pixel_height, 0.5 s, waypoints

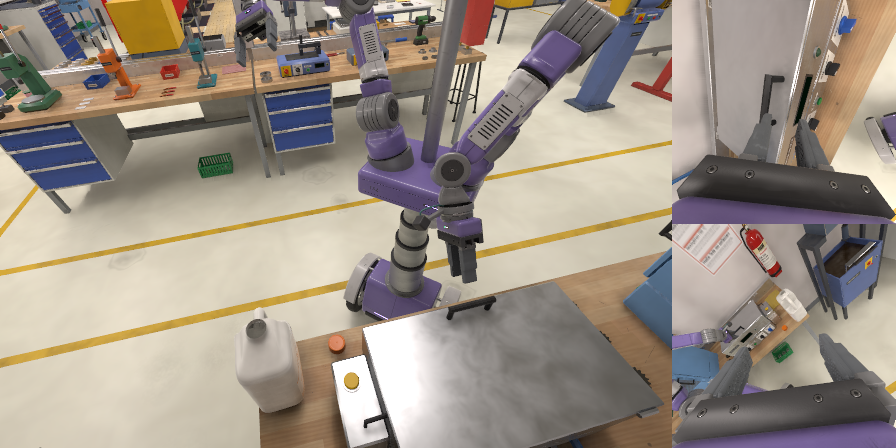R -225 226 889, 6 55 -83, -91 37 18, 94. L 243 546 388, 13 82 -56, -19 57 80, 35. Camera 826, -4 70 71, 100 6 0

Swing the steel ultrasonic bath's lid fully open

R255051601 L461293236500500500500
